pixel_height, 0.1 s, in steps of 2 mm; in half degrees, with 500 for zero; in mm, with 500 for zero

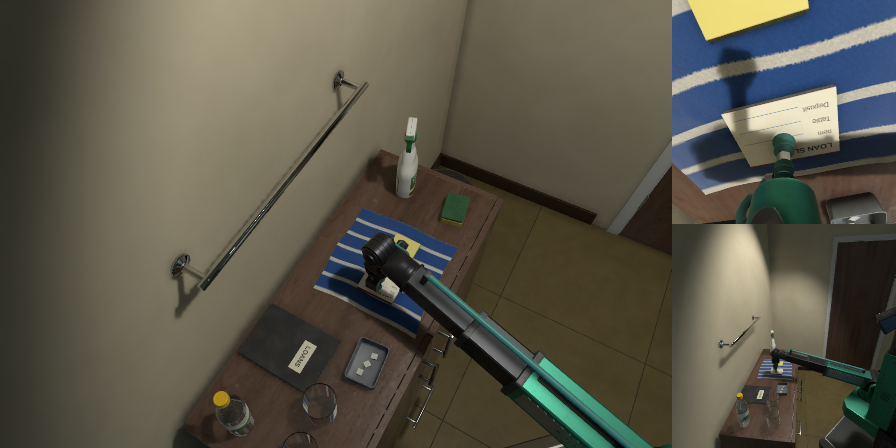R 51 1250 626, 0 100 0, 85 0 -52, 0. Camera 2062, -4 83 55, 100 5 0

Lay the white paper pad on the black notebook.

R373282425
